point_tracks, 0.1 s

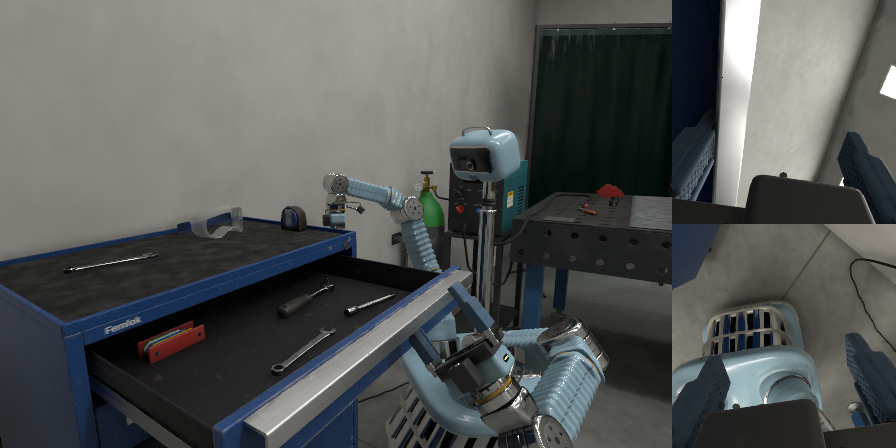R 2 80 1422, 2 98 19, -15 -19 97, 94. L 146 129 610, -56 -78 27, 57 -60 -56, 94. Camera 1190, -2 -98 -19
0: (334.9, 212.2, 1.399)
1: (338.1, 249.7, 1.367)
2: (333.3, 241.9, 1.478)
10: (483.9, 378.5, 0.577)
11: (459.5, 289.0, 0.578)
12: (406.4, 325.4, 0.642)

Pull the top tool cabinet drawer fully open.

0: (335.0, 212.1, 1.400)
1: (338.1, 249.7, 1.367)
2: (333.3, 241.9, 1.478)
10: (488.2, 379.2, 0.573)
11: (464.3, 289.0, 0.573)
12: (409.9, 325.3, 0.637)
